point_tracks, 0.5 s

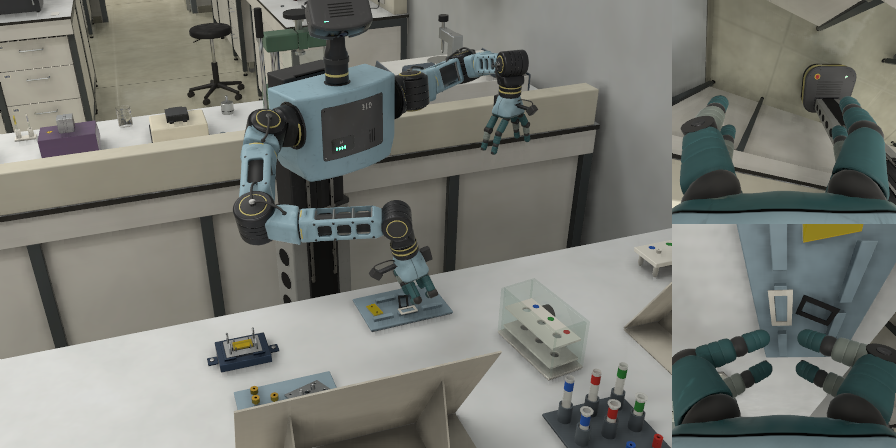R 190 169 1649, 28 80 53, -30 -45 84, 23, tips 19 -20 109, 19 20 109, -19 20 109, -19 -20 109. L 469 -227 1996, 4 88 48, -81 31 -50, 112, tips 19 66 131, 19 -66 131, -19 -66 131, -19 66 131. Base. Camera 988, -4 -88 -48
0: (406.4, 256.3, 1.586)
1: (422.1, 302.4, 1.631)
2: (414.6, 292.2, 1.667)
3: (0.019, -0.020, 0.109)
4: (0.019, 0.020, 0.109)
5: (-0.019, 0.020, 0.109)
6: (-0.019, -0.020, 0.109)
10: (508.3, 99.0, 1.938)
11: (488.3, 146.8, 1.963)
12: (521.1, 134.7, 2.029)
13: (0.019, 0.066, 0.131)
14: (0.019, -0.066, 0.131)
15: (-0.019, -0.066, 0.131)
16: (-0.019, 0.066, 0.131)
base: (0.000, 0.000, 0.000)

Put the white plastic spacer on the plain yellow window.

0: (405.8, 257.8, 1.586)
1: (421.7, 303.7, 1.631)
2: (414.2, 293.6, 1.668)
3: (0.019, -0.019, 0.109)
4: (0.019, 0.019, 0.108)
5: (-0.019, 0.019, 0.108)
6: (-0.019, -0.019, 0.108)
10: (508.3, 99.0, 1.938)
11: (488.3, 146.9, 1.963)
12: (521.1, 134.7, 2.029)
